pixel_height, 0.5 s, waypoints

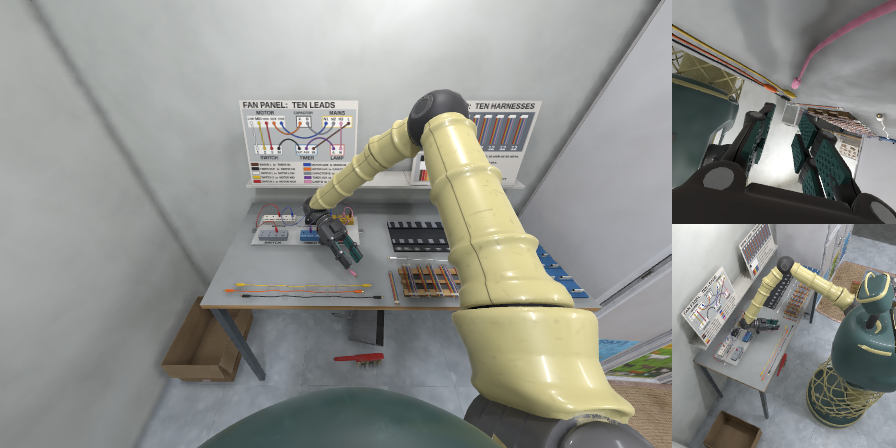R 52 569 496, 56 37 -74, 80 0 61, 34. Base. Head -18 40. Camera 638, 0 64 77, 100 0 0

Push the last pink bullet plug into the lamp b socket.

R351266028501497500486 B500500500
